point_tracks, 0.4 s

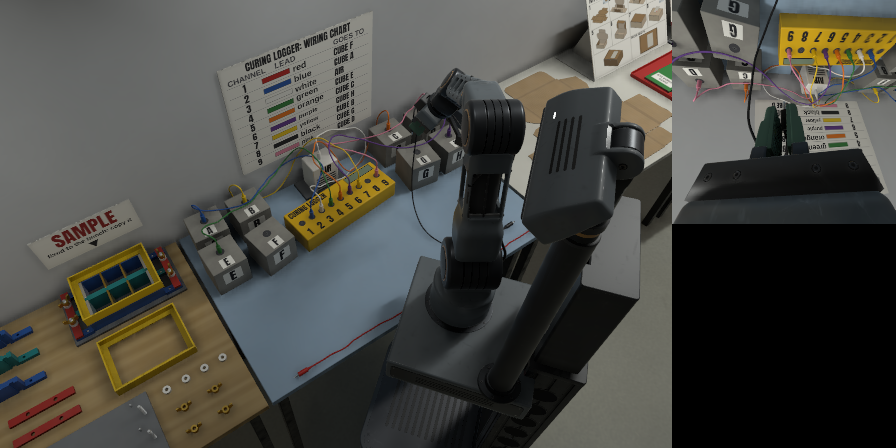R 219 -259 1386, -36 31 88, -60 65 -47, 10. Base. Camera 1242, -4 -62 -78
0: (442.0, 102.1, 1.280)
1: (420.7, 122.0, 1.393)
2: (414.7, 128.4, 1.379)
base: (0.000, 0.000, 0.000)

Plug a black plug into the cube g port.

0: (449.0, 98.3, 1.357)
1: (427.3, 118.4, 1.468)
2: (423.6, 122.3, 1.459)
